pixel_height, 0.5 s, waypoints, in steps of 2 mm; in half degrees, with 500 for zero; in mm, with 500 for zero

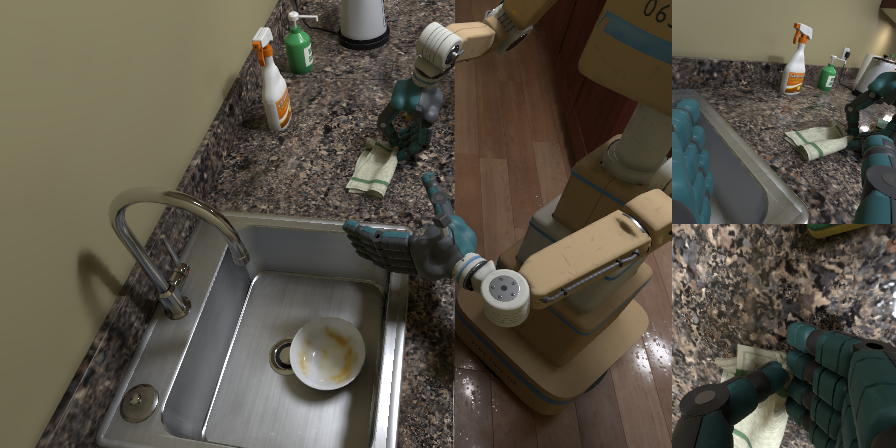R 102 746 890, -28 96 3, 95 28 -15, 0, tips 0 -10 176, 43 13 183, 14 13 183, -14 13 183, -43 13 183. L 65 659 569, -57 11 81, 78 -23 58, 156, tips 0 97 180, 43 -93 183, 14 -93 183, -14 -93 183, -43 -93 183. Camera 1650, -6 77 64, 100 8 0

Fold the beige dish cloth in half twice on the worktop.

R398139451500513495500t500512495i500493498m500493498r500493498l500493498 L395211496
